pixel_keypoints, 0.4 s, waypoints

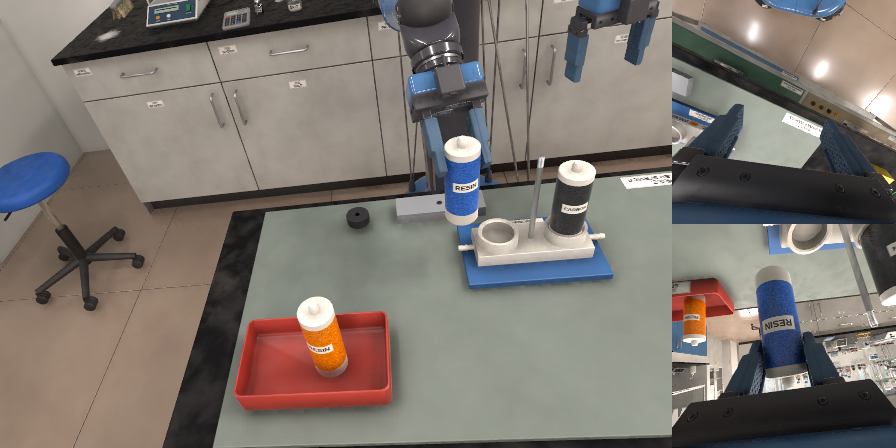R 164 -81 630, 19 97 -17, 98 -20 -3, 46. L 424 -254 768, 17 73 67, 96 -28 7, 94. Camera 594, -17 -73 -67

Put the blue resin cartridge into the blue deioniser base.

R635286520637416519678402521 L781144500
